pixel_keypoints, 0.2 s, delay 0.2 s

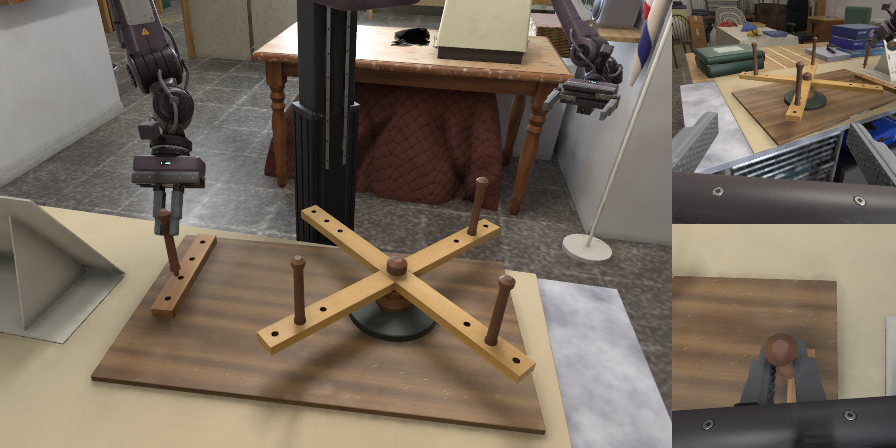R -286 7 824, -1 99 -12, -100 -1 -2, 14. L 536 -258 1094, -63 52 -58, -77 -31 56, 110. Base. Camera 645, 2 -83 -55

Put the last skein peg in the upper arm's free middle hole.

R357382516374480523362483517 L753299500 B500500500
